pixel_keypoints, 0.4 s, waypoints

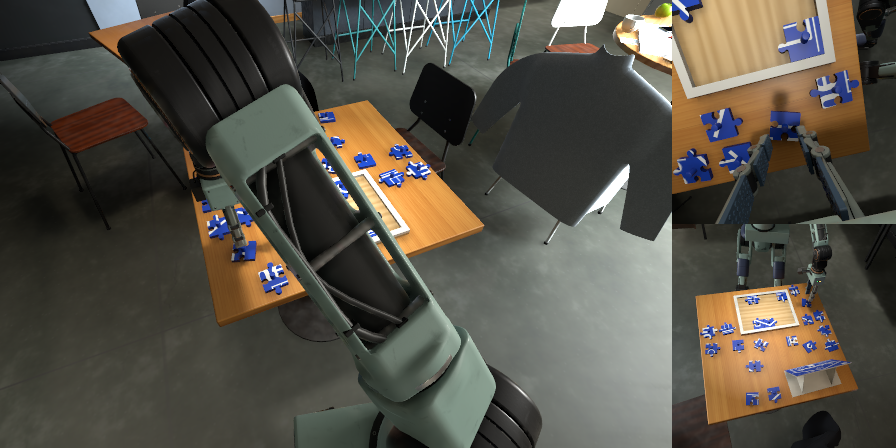R -227 17 756, 0 65 76, 41 69 -60, 40. Base. Camera 663, 0 -65 -76

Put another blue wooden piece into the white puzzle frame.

R389460514400503509405527515
